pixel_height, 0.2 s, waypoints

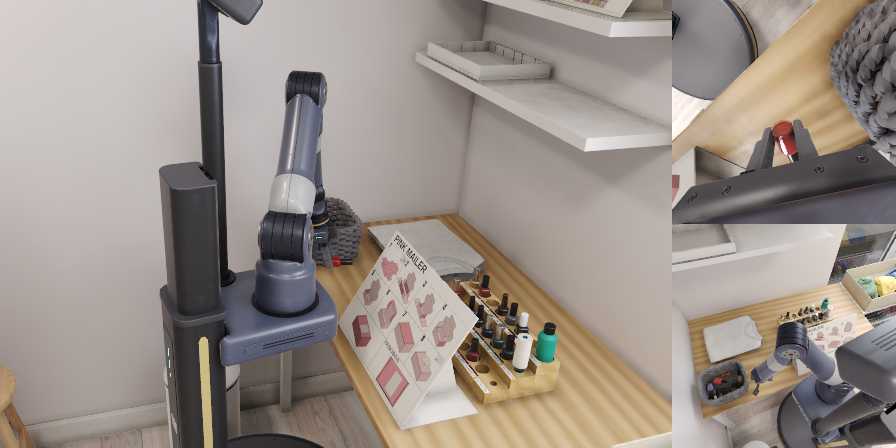R 23 959 1729, 28 96 -2, 6 1 100, 29. Base. Camera 1034, 2 44 90, 100 -4 0

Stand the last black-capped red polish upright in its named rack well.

R327267053501505501494 B500500500
